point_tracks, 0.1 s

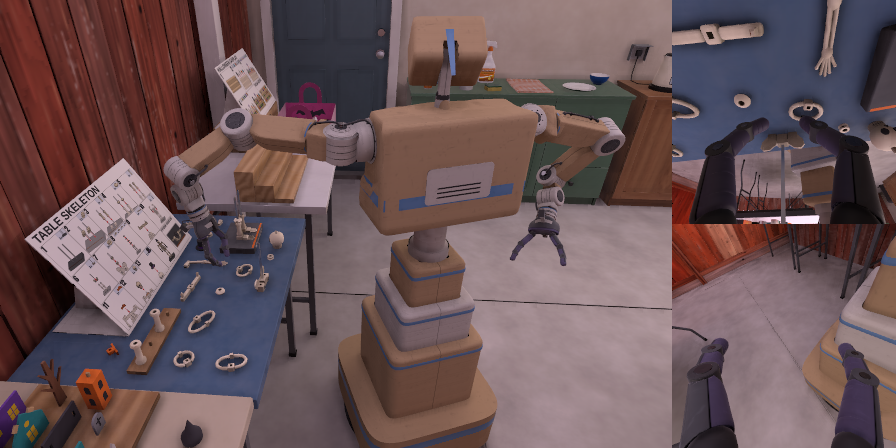R 634 110 1389, -36 85 -39, -80 -6 60, 126, tips 0 -74 146, 0 74 147. L -350 104 1361, 33 84 43, 23 -51 83, 35, tips 0 26 146, 0 -25 146. Base. Camera 881, -1 -85 -53
0: (543.2, 225.7, 1.436)
1: (562.1, 260.6, 1.345)
2: (512.4, 255.6, 1.433)
3: (0.000, -0.074, 0.146)
4: (0.000, 0.074, 0.147)
10: (203.9, 223.9, 1.309)
11: (225.4, 251.6, 1.383)
12: (217.5, 261.9, 1.338)
13: (0.000, 0.026, 0.146)
14: (0.000, -0.025, 0.146)
base: (0.000, 0.000, 0.000)

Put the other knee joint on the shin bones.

0: (543.2, 225.5, 1.436)
1: (562.1, 260.4, 1.345)
2: (512.3, 255.3, 1.433)
10: (202.6, 232.0, 1.293)
11: (225.1, 262.5, 1.353)
12: (212.2, 272.0, 1.312)
